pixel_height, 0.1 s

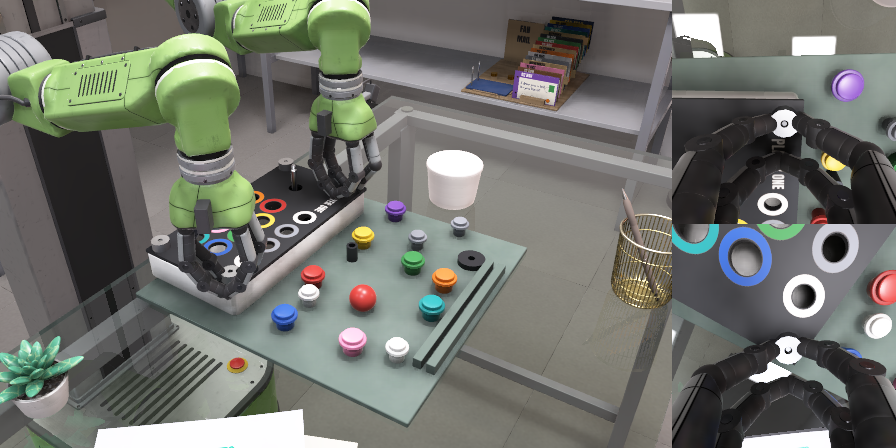R -147 483 617, 0 100 1, 100 0 -3, 10, tips 17 -9 147, 18 17 147, -18 6 146, -18 -1 143. L 1 484 838, 1 100 0, 81 -1 -58, 10, tips 21 13 146, 18 -13 146, -18 -5 146, -18 2 143. Base. Camera 551, -1 55 84, 100 2 0

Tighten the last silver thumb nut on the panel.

R219278067499543501490t501529482i500458474m500464475r500530478 L340185065501544501490t498473484i500538475m500536474r500469478 B500500500
